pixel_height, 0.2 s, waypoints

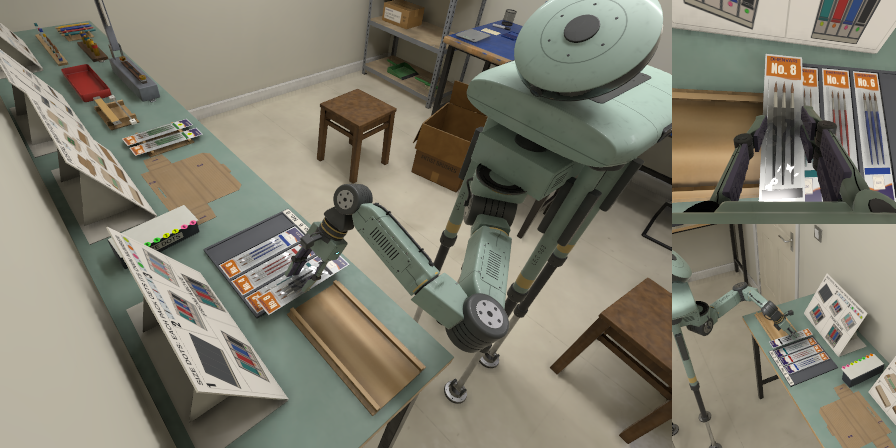R -41 778 604, -46 85 -25, -64 -13 76, 43. Base. Camera 851, 4 70 72, 100 -6 0

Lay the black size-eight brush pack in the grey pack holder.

R287264072500500501491 B500500500
